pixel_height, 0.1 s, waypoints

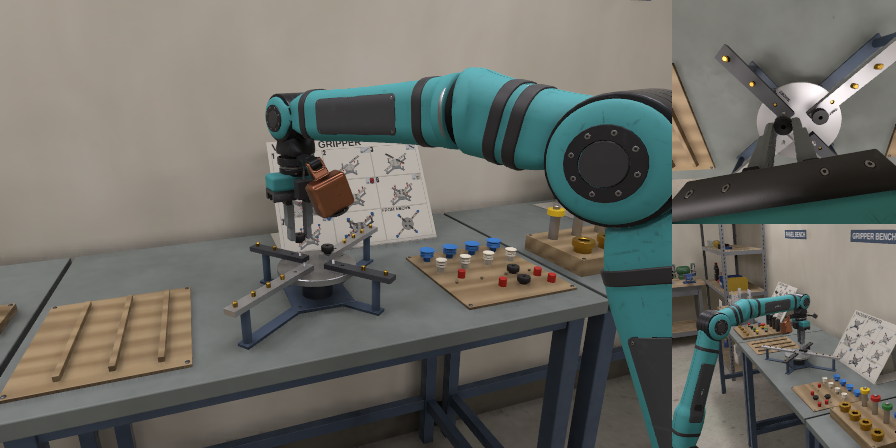R -79 288 850, 0 100 0, 89 0 45, 23. Camera 412, -1 30 95, 100 2 0

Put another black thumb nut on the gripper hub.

R299239108500501499477
